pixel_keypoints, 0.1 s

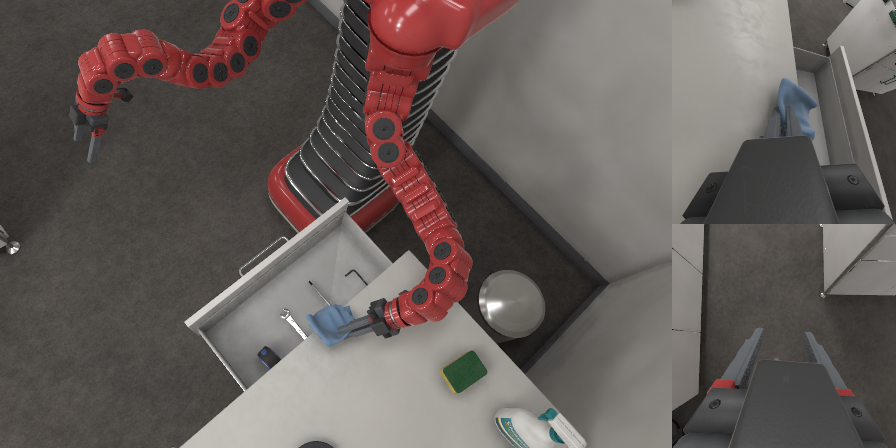R -613 -188 1199, -47 56 68, -59 -77 23, 60. L 19 261 1183, -79 38 49, -54 -81 -23, 6. Camera 1395, 9 -35 -93

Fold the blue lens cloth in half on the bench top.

R256332500 L556654499512669498516677498
